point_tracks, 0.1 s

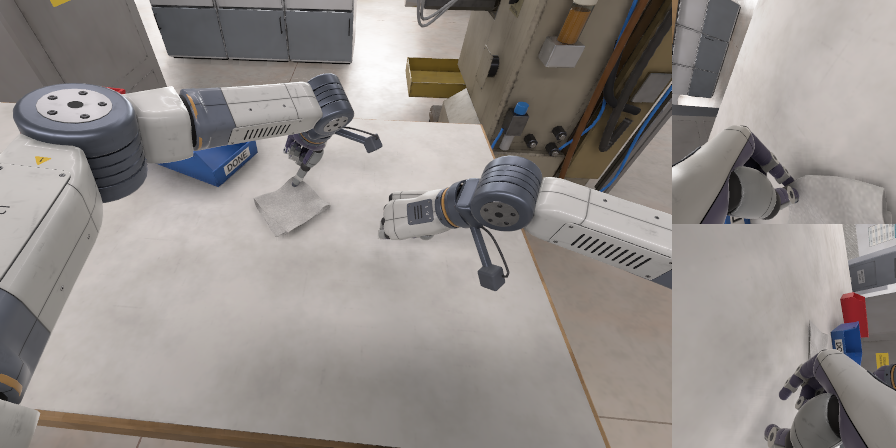R 119 19 601, 7 19 98, -100 4 6, 17, tips 15 24 125, 15 69 125, 6 44 74, -10 40 66, -21 39 59. L -83 -99 715, -45 73 51, -5 55 -83, 0, tips 15 -38 126, 16 -53 126, 6 -45 63, -10 -43 56, -22 -42 51. Base. Camera 488, 0 -68 -73
0: (410.6, 220.3, 0.483)
1: (410.6, 233.0, 0.599)
2: (390.0, 233.8, 0.602)
3: (0.015, 0.024, 0.125)
4: (0.015, 0.069, 0.125)
5: (0.006, 0.044, 0.074)
6: (-0.010, 0.040, 0.066)
7: (-0.021, 0.039, 0.059)
10: (320.4, 129.0, 0.653)
11: (296.1, 179.5, 0.707)
12: (297.5, 175.5, 0.724)
13: (0.015, -0.038, 0.126)
14: (0.016, -0.053, 0.126)
15: (0.006, -0.045, 0.063)
16: (-0.010, -0.043, 0.056)
17: (-0.022, -0.042, 0.051)
base: (0.000, 0.000, 0.000)

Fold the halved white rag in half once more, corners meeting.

0: (410.7, 220.3, 0.483)
1: (410.6, 233.0, 0.600)
2: (390.1, 233.8, 0.602)
5: (0.006, 0.043, 0.074)
10: (321.1, 129.9, 0.663)
11: (297.0, 179.9, 0.715)
12: (298.4, 176.0, 0.732)
13: (0.018, -0.064, 0.115)
14: (0.021, -0.029, 0.116)
15: (0.006, -0.044, 0.064)
17: (-0.021, -0.042, 0.051)
